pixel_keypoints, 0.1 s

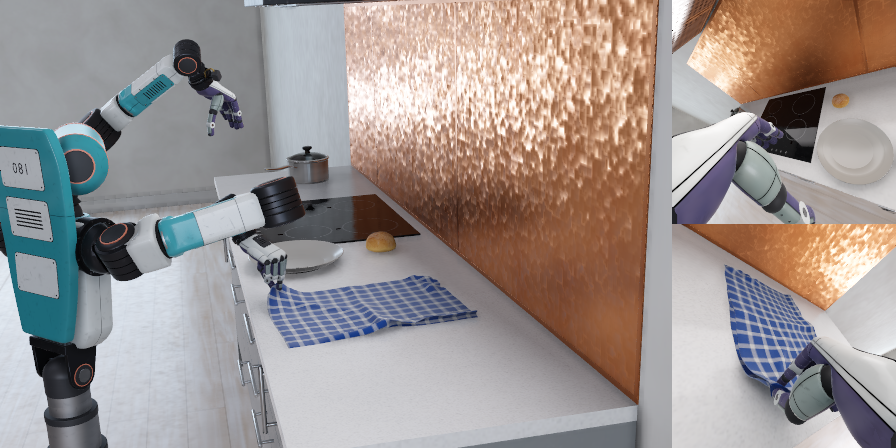R -148 153 2018, 12 97 22, 86 1 -51, 0, tips 15 39 120, 17 54 121, 7 33 70, -8 29 64, -17 31 56. L -294 -257 2183, 5 97 26, -56 24 -80, 93, tips 15 10 122, 21 -103 119, 4 -105 123, -13 -106 119, -28 -102 98. Camera 1615, -5 -96 -26

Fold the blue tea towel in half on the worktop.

R434519500437589500444589500t504525487i506469483m500500500r500500499l500500501
